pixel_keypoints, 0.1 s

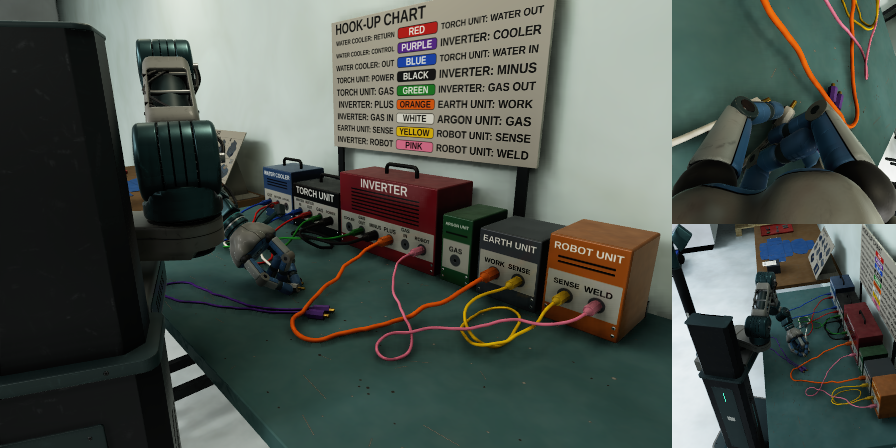R -96 126 908, 70 70 -12, -41 26 -87, 12, tips 0 -14 158, -12 0 129, 0 17 157, 24 0 97. Base. Camera 391, -2 -96 -28

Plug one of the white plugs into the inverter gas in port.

R415529499456586494452591505t500501499i500500500m500490495r500500502 B500500500
